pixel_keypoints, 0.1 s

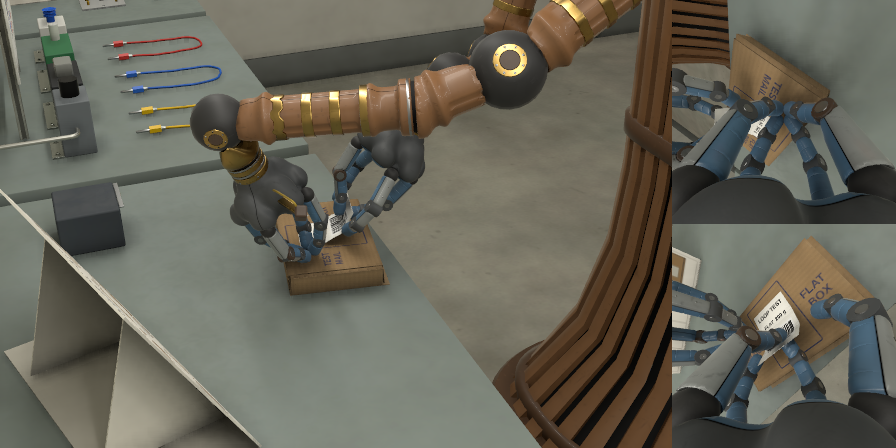R 16 -24 1663, -60 74 31, 79 48 37, 0, tips 0 -8 178, 60 0 179, 0 6 175, -60 0 179. L -52 38 1590, 41 65 64, -11 73 -68, 7, tips 0 13 178, 14 0 179, 0 -14 179, -13 1 179. Base. Camera 847, -4 -88 -47

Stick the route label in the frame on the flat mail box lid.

R550393499502470498511478498t500519487i500500500m501487492r500500500 L435468503467556500470526506t500516507i500501500m500500500r488501506 B500500500
